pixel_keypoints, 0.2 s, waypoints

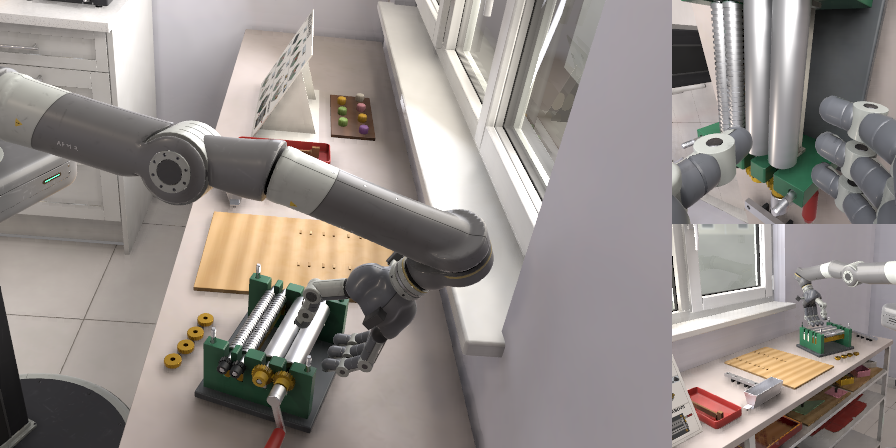R -20 173 1066, -66 51 55, 69 70 18, 50, tips 0 -37 176, 30 35 178, 0 36 178, -30 36 178. Base. Camera 858, 10 -83 -54

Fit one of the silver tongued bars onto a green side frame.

R538612500470640500500685500t500501500i500500500m500500500r500500500 B500500500
